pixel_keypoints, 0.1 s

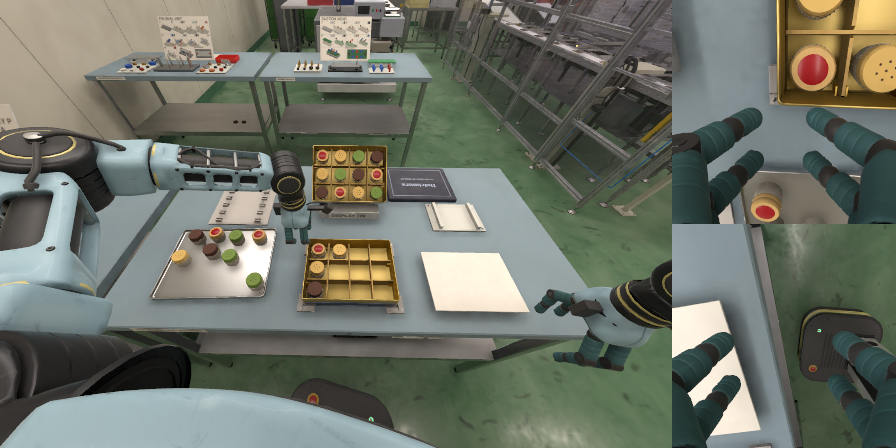R 425 205 422, 0 64 77, -17 76 -63, 70, tips 19 -43 131, 19 43 131, -19 43 131, -19 -43 131. L -97 25 623, 1 56 83, -2 83 -56, 30, tips 19 23 130, 19 -23 131, -19 -24 131, -19 23 131. Base. Head 15 50. Camera 1428, 0 -64 -77

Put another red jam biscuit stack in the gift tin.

R785628501714627496734698505t500500499i500500500m500500500r500500500 L433463525441515519443497514t500500500i500500500m500500500r500500500 B500500500
